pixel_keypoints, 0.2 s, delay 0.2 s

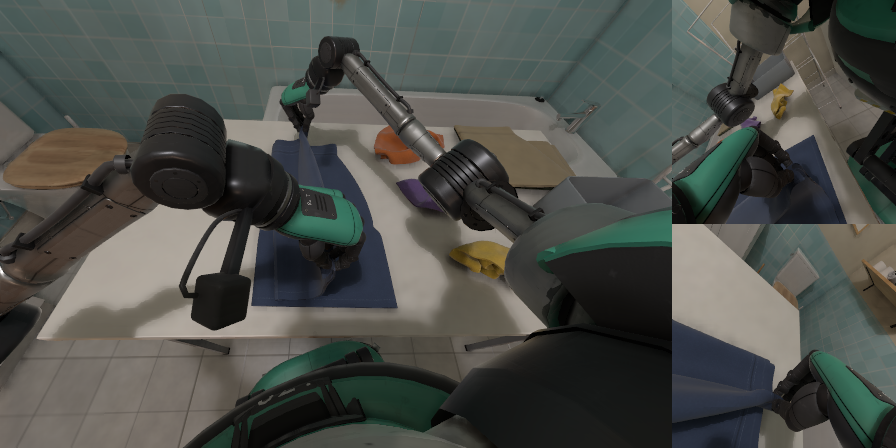R -96 -264 629, 1 40 92, -95 -28 13, 0, tips 16 33 124, 21 48 125, 3 47 126, -12 48 122, -27 49 109. L -7 53 332, -4 55 83, -98 15 -15, 0, tips 16 -42 124, 21 -56 126, 2 -52 127, -13 -47 122, -27 -49 110. Base. Head -20 49. Camera 468, 5 -55 -83

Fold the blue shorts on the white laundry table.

R444278464458345472451342472t505542477i497475487m503487492r500501500l500500500 L449426328453531380469527382t505459474i498525488m503516491r500500500l500500500 B500500500
